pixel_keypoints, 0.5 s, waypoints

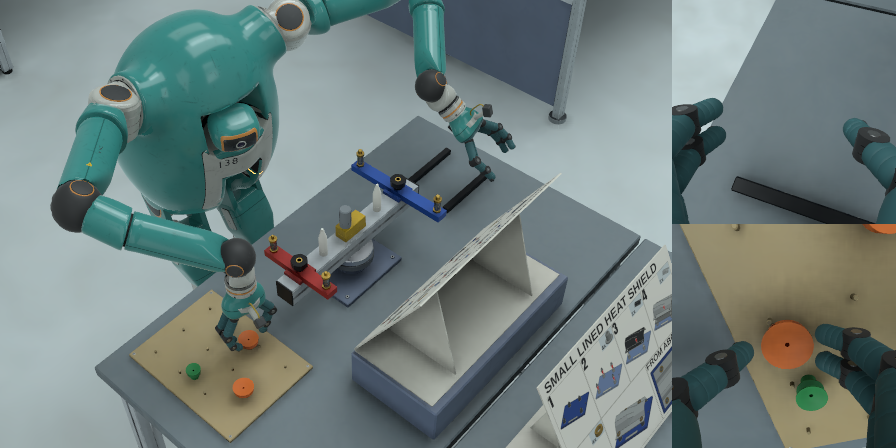R -176 223 1886, 3 69 72, -83 42 -36, 46, tips 0 -32 145, 12 31 146, -12 32 146. L 372 -147 2135, 68 69 24, -46 66 -59, 90, tips 0 54 146, 12 -53 147, -12 -53 146. Base. Camera 1560, -3 -69 -73

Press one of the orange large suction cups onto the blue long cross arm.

R407610503426655502401676504t500503501i500496500m500494501 L626347500650427499669380501t500500500i500500500m500500501 B500500500
